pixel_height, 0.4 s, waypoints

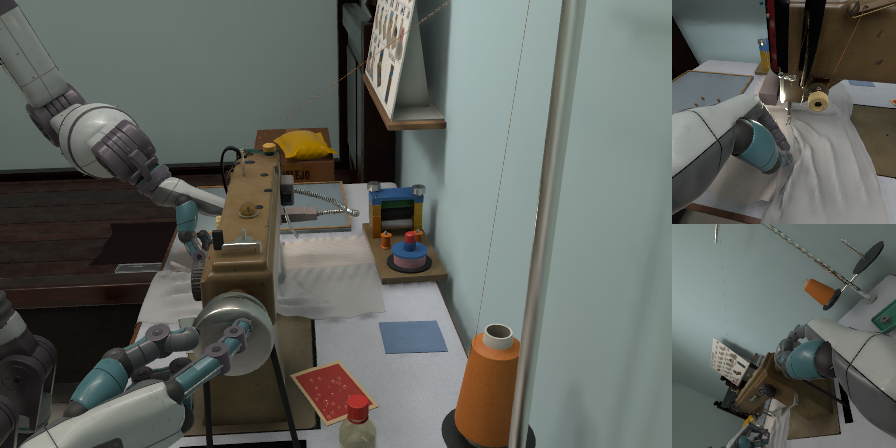R -181 362 527, 1 -6 100, 100 1 -1, 0, tips 44 96 117, 34 141 147, 7 50 81. L -229 527 999, 17 87 -47, -88 -9 -47, 0, tips 22 -46 153, 25 -65 153, 9 -54 91. Base. Camera 547, -1 41 91, 100 2 0

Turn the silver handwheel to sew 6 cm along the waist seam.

R127348167500492498501t500500500i505484506m500500500 L211264016500500500500t500501500i499492502m500500502 B500500500
